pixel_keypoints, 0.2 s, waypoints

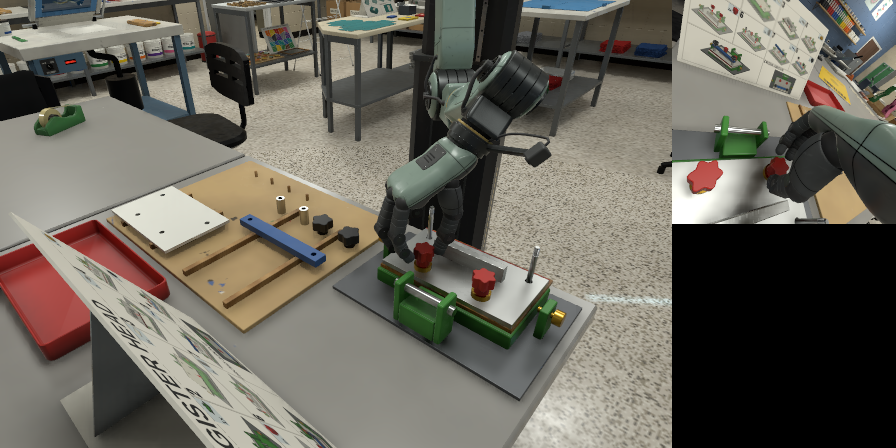R 127 36 683, 3 84 54, -98 14 -15, 33, tips 21 25 149, 30 76 148, 8 78 148, -13 49 75. Base. Camera 1399, -3 -84 -54

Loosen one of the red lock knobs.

R576423513583524510559530513t500518497i500500499m500500499r500500498 B500500500
